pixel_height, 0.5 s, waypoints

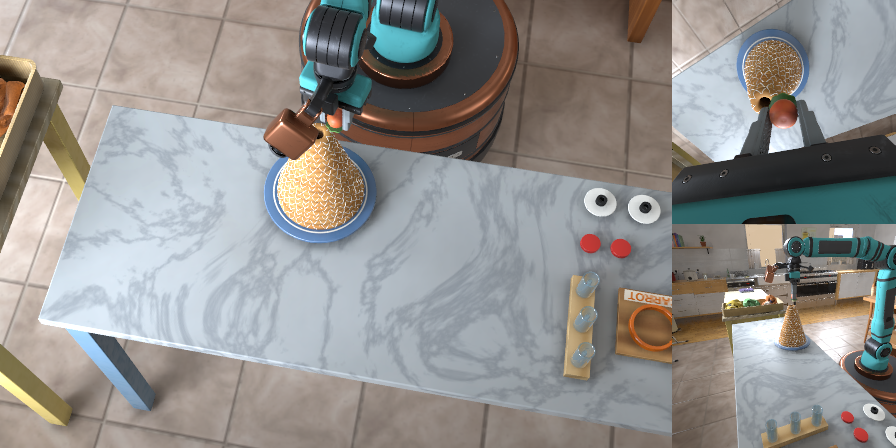R -7 1318 837, 0 100 -1, 91 -1 -41, 32. Camera 1620, -1 90 43, 100 1 0

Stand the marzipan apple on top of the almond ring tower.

R316119286500500501497
